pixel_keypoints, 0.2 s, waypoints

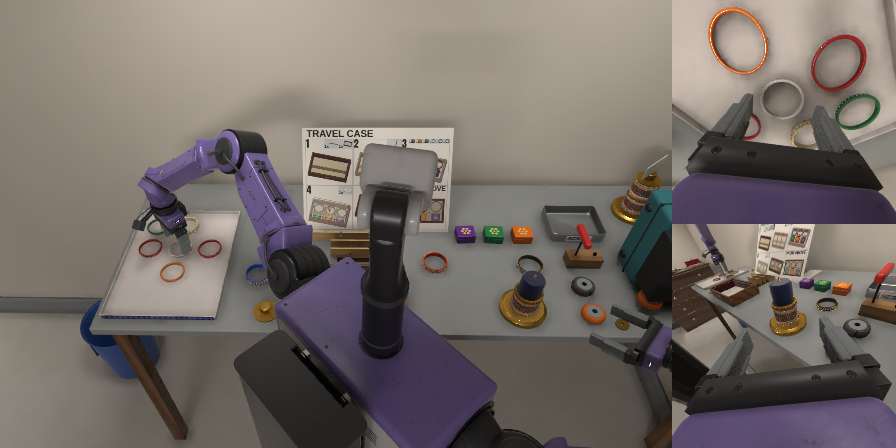R 598 223 1139, -69 -34 64, 71 -51 49, 94. L -447 45 1456, 3 70 71, -68 -51 53, 82. Base. Camera 1858, -2 -70 -71

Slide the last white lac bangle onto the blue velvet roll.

R827689500 L332479502334510502352539502 B500500500
